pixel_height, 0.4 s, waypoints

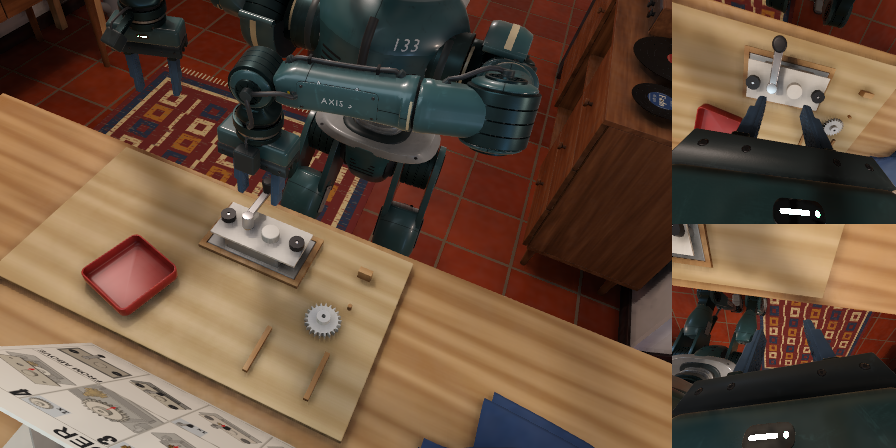R -253 552 741, 0 100 0, -100 0 5, 53. L -58 590 546, 0 100 0, 92 0 -39, 48. Base. Camera 737, 8 77 63, 99 -11 0

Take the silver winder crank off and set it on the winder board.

R154089172500527500497 L246190133500500500497 B500500500
